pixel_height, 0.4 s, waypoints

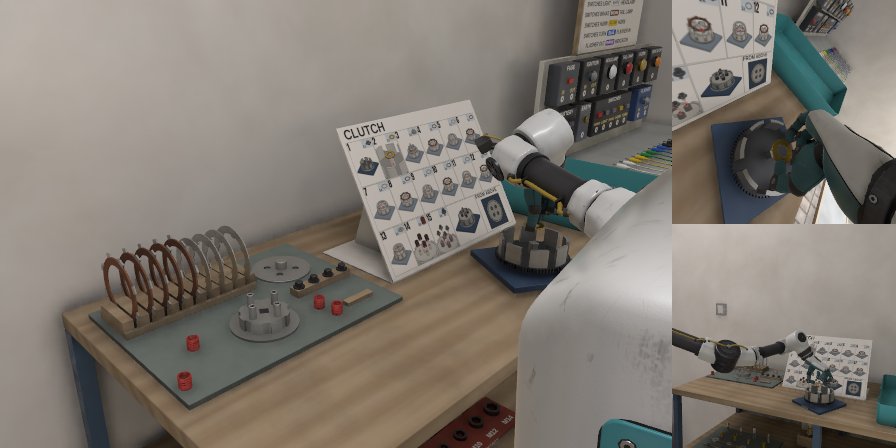R 369 425 1037, 0 100 -1, 49 1 87, 19, tips 17 23 107, 17 70 108, 6 44 65, -10 42 57, -22 41 52. Base. Camera 512, 0 37 93, 100 1 0

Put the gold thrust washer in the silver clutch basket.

R533235071501500499485t500503499i501496499m500500500r500500500l500500500 B500500500
